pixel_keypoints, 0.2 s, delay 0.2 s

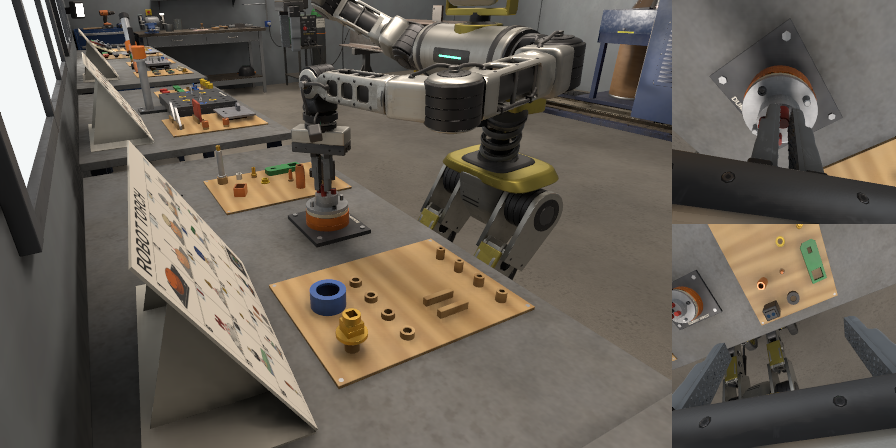R -111 -442 1128, 2 90 44, -30 -42 86, 110. L -27 -83 967, 2 90 44, -95 -12 29, 10. Base. Camera 1236, -2 -90 -44

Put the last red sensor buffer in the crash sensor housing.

R451150500 L484364506481446504491447507 B500500500
